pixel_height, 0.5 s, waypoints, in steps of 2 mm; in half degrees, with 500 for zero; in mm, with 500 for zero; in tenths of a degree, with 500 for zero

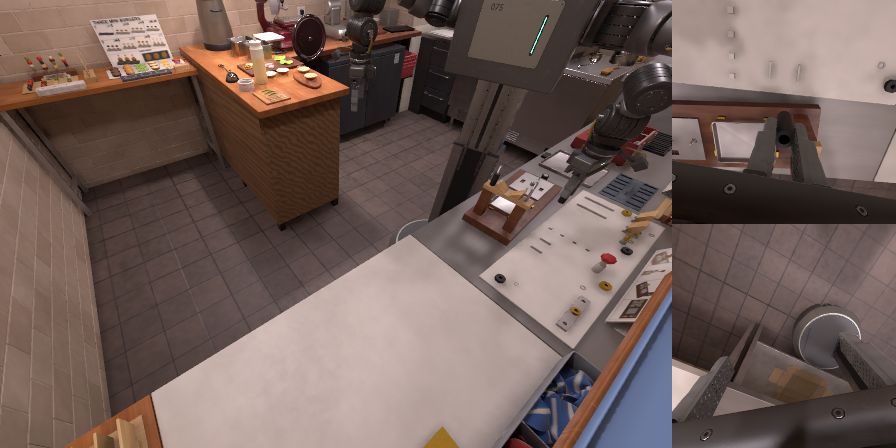R 78 394 1006, 0 100 0, 23 0 97, 110. L 667 501 630, 0 100 -1, -87 -1 -48, 16. Base. Camera 1580, 0 71 70, 100 0 0

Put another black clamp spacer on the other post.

R357100593500500500500 L545164572501500500484 B500500500
